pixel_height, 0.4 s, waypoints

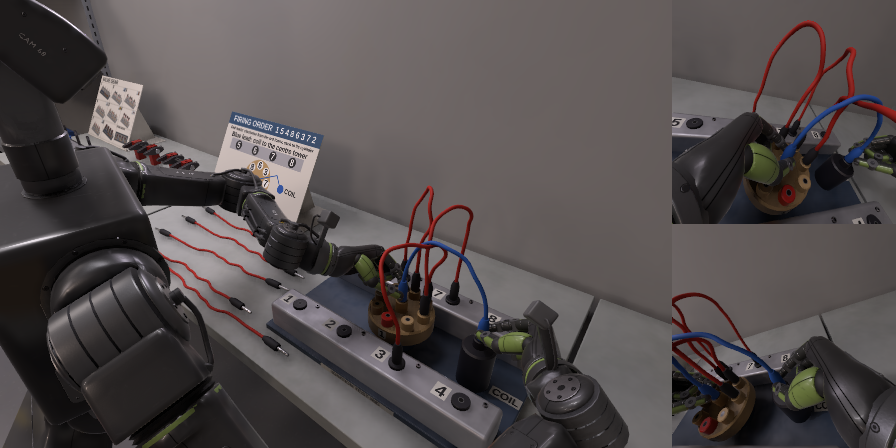R 232 470 458, -48 52 71, 83 0 56, 2, tips 17 34 123, 16 58 125, 7 46 62, -10 43 56, -22 42 51. L 106 471 564, 70 56 -45, -54 1 -84, 2, tips 17 -36 123, 16 -60 125, 6 -45 63, -10 -43 56, -22 -42 51. Base. Camera 602, -1 50 86, 100 2 0

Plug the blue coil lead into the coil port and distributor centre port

R487330134500500500498t504539479i508461475m500500500r500500500l500500500 L399290131500500501498t505462478i509542474m500500500r500501500l501501501 B500500500
